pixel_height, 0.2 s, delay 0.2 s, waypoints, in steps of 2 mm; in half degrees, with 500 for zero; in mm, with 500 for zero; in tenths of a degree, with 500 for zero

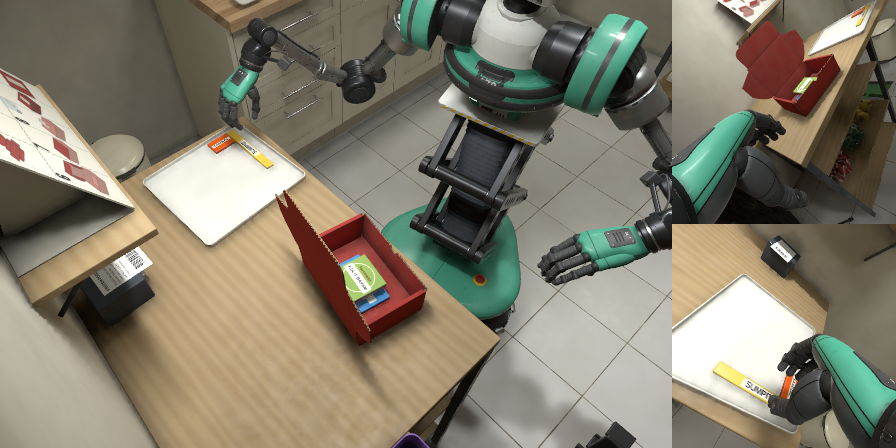R -254 853 981, 1 100 0, -72 1 -69, 36, tips 15 22 124, 21 72 125, 4 73 125, -12 73 122, -27 75 109. L 414 797 486, -25 97 -2, 97 25 5, 83, tips 15 2 124, 21 -96 126, 4 -95 126, -12 -96 121, -28 -97 106. Base. Camera 1785, -2 80 60, 100 3 0

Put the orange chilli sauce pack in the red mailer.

R246121462500500501501t500499500m500500500r500500500l500500500 L567267494500501500501t500500500i500501500r500500500l500500500 B500500500
